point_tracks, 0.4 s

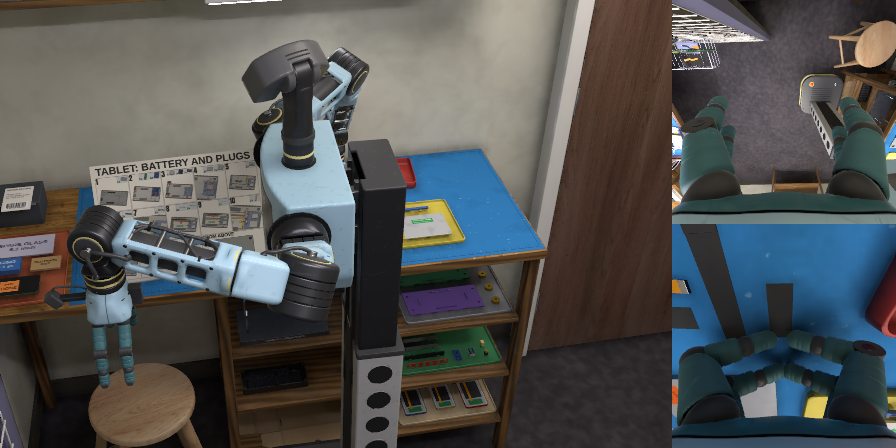R -5 -64 2442, 1 84 54, 98 -12 18, 8, tips 19 -14 108, 19 10 108, -19 6 107, -19 -6 107. L -342 195 1328, -1 81 59, -16 -58 80, 112, tips 19 66 131, 19 -66 131, -19 -66 131, -19 66 131. Base. Camera 2227, 1 -81 -59
0: (332.8, 164.8, 2.377)
1: (328.4, 201.6, 2.440)
2: (337.8, 200.5, 2.445)
3: (0.019, -0.014, 0.108)
4: (0.019, 0.010, 0.108)
5: (-0.019, 0.006, 0.107)
6: (-0.019, -0.006, 0.107)
10: (106.4, 288.6, 1.257)
11: (120.1, 318.6, 1.380)
12: (116.0, 377.1, 1.275)
13: (0.019, 0.066, 0.131)
14: (0.019, -0.066, 0.131)
15: (-0.019, -0.066, 0.131)
16: (-0.019, 0.066, 0.131)
base: (0.000, 0.000, 0.000)

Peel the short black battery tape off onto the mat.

0: (332.7, 165.0, 2.378)
1: (327.0, 202.0, 2.440)
2: (339.1, 200.6, 2.446)
3: (0.019, -0.016, 0.109)
4: (0.019, 0.017, 0.109)
5: (-0.019, 0.015, 0.109)
6: (-0.019, -0.016, 0.109)
10: (106.6, 288.2, 1.257)
11: (120.3, 318.3, 1.380)
12: (116.1, 376.6, 1.275)
